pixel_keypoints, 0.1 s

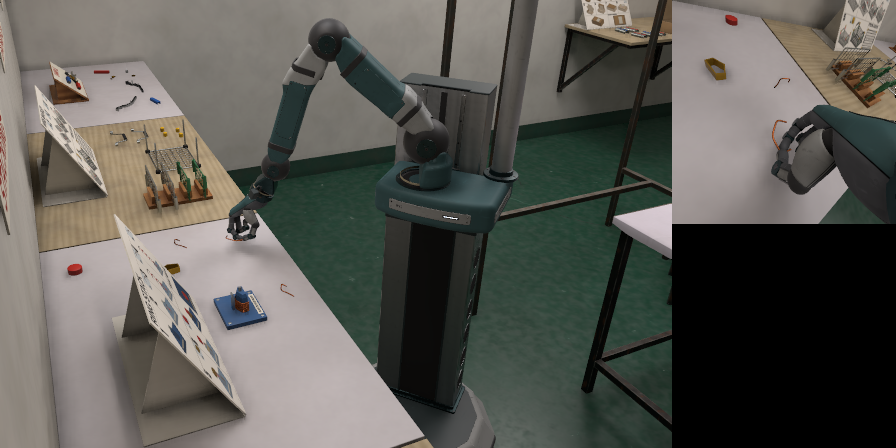R -252 49 1783, 4 99 16, -83 -6 56, 0, tips 18 39 106, 20 53 107, 7 45 63. Base. Camera 916, 2 -88 -47

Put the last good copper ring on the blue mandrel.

R405470485410537472406537474t501509495i501491495m500500500 B500500500
